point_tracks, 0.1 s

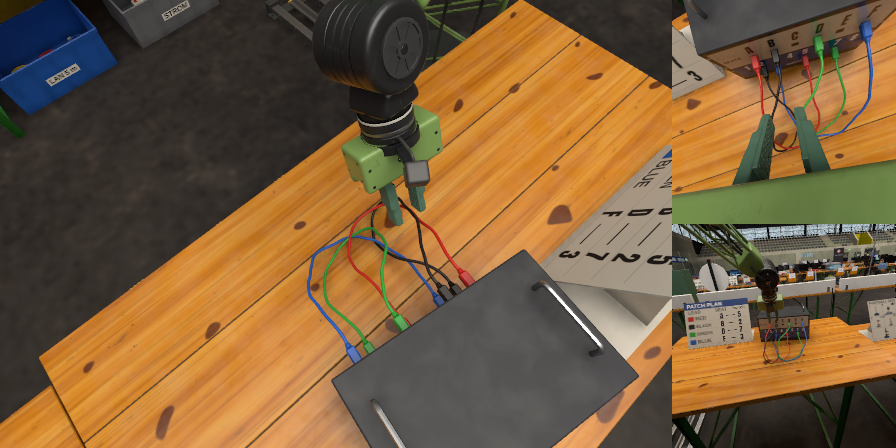R 99 -12 579, 27 70 66, -84 51 -19, 27. Base. Camera 726, -4 -42 -91
0: (391.0, 142.8, 0.499)
1: (420.4, 205.7, 0.583)
2: (392.9, 222.8, 0.574)
base: (0.000, 0.000, 0.000)

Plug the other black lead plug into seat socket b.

done
